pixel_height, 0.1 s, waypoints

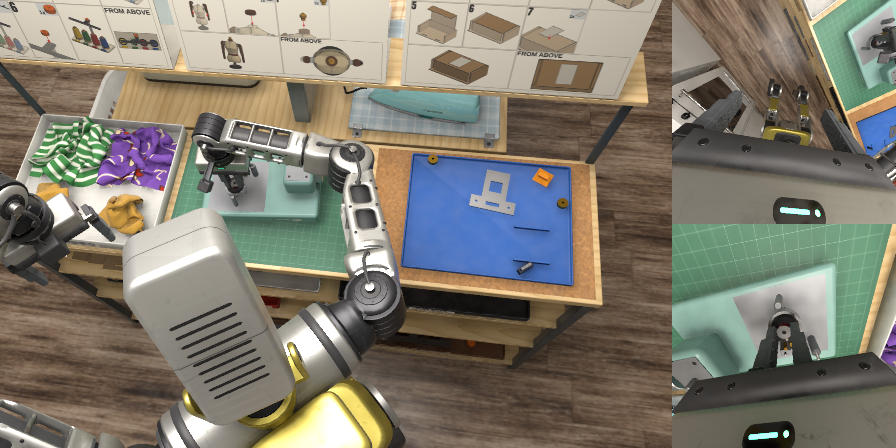R -312 1145 625, 0 100 0, -100 0 5, 18. L -469 814 321, 0 100 0, 80 0 60, 110. Base. Camera 1236, -6 91 41, 100 7 0

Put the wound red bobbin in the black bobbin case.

R233181090500499500482 L074254422 B499500500
